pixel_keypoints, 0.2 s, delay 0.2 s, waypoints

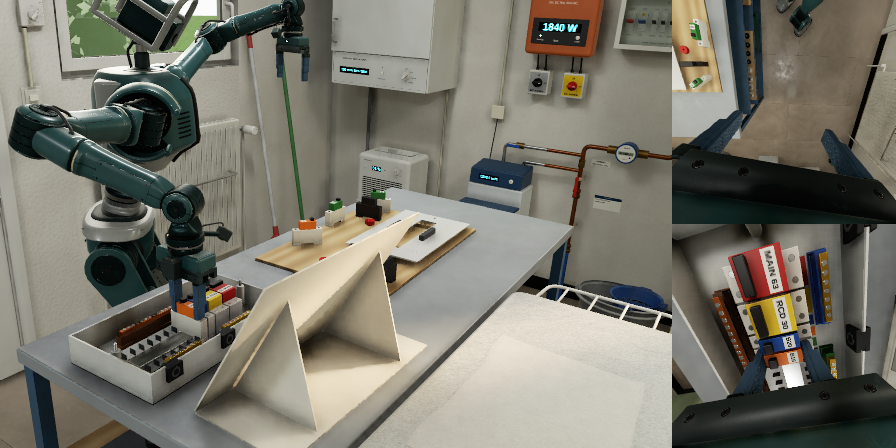R -280 160 1181, -4 94 33, 84 21 -50, 47. L -141 -476 1998, -4 94 33, -70 -26 67, 110. Base. Camera 624, 4 -94 -34

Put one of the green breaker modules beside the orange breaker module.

R350537499338615502367633498 L456220500443274500469281500 B500500500
